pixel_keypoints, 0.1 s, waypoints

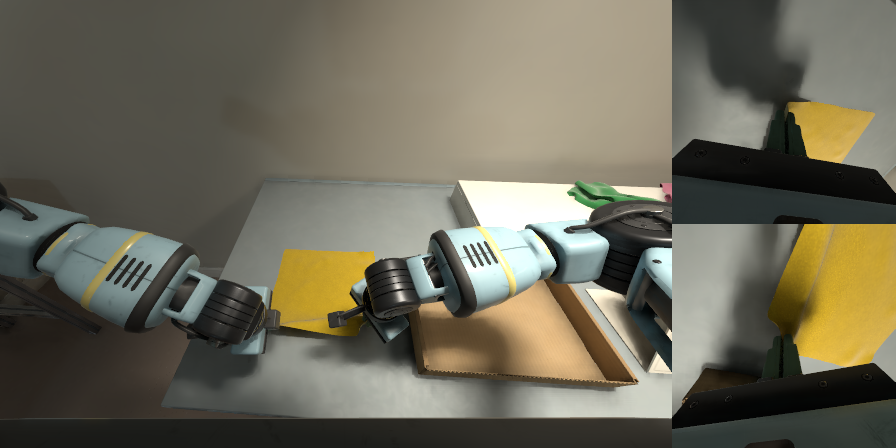R 73 212 529, -5 56 83, -56 -70 44, 2. L -151 220 521, 0 46 89, 1 -89 46, 2. Base. Head 0 46. Camera 571, 0 -70 -72

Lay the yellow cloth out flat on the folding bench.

R543628492534653497530643491 L412655488431645497430666494 B500499500 E498501
